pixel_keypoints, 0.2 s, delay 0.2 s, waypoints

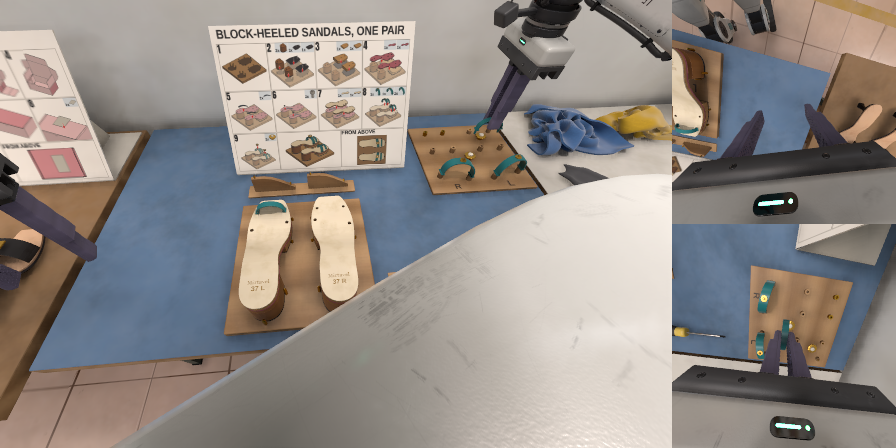R 342 -226 567, 1 57 82, -8 -82 57, 11. L -374 51 336, 0 58 82, -89 38 -27, 76. Head -31 55. Camera 462, 0 -58 -82

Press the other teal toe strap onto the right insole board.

R672261460643357470639348460 L117469499 E501500
